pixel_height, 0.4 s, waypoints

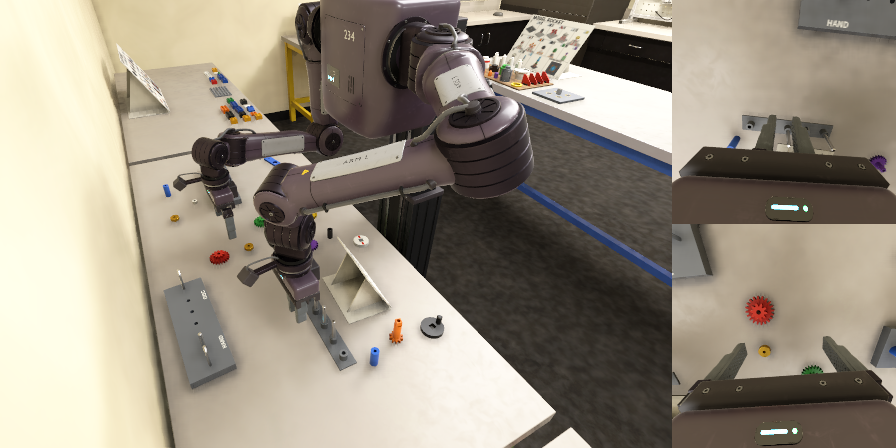R -300 617 827, 0 100 0, -50 0 87, 110. L -74 586 494, 0 100 0, -50 -1 87, 22. Base. Camera 699, 0 60 80, 100 0 0

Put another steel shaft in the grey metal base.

R225222082500500500500 L330313094500500500500 B500500500
